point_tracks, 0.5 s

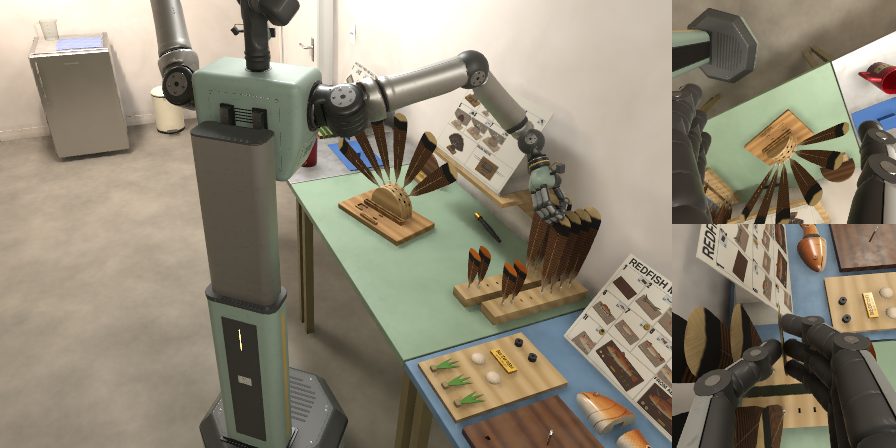R 633 -22 1536, 24 95 -22, -94 17 -30, 0, tips 0 -10 146, 23 6 147, 0 7 147, -23 7 147. L -256 -544 1854, -1 84 54, 17 -53 83, 126, tips 0 76 145, 23 -74 147, 0 -74 147, -23 -74 147. Base. Camera 1120, 1 -84 -54
0: (542.7, 176.3, 1.563)
1: (559.1, 214.6, 1.539)
2: (553.4, 215.8, 1.533)
3: (0.000, -0.010, 0.146)
4: (0.023, 0.006, 0.147)
5: (0.000, 0.007, 0.147)
6: (-0.023, 0.007, 0.147)
10: (258.6, 29.3, 1.789)
11: (266.6, 59.4, 1.915)
12: (254.6, 71.6, 1.794)
13: (0.000, 0.076, 0.145)
14: (0.023, -0.074, 0.147)
15: (0.000, -0.074, 0.147)
16: (-0.023, -0.074, 0.147)
base: (0.000, 0.000, 0.000)

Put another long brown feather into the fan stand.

0: (544.2, 174.4, 1.560)
1: (559.8, 213.0, 1.536)
2: (554.1, 214.0, 1.530)
3: (0.000, -0.001, 0.141)
4: (0.023, 0.001, 0.145)
5: (0.000, 0.004, 0.145)
6: (-0.023, 0.002, 0.145)
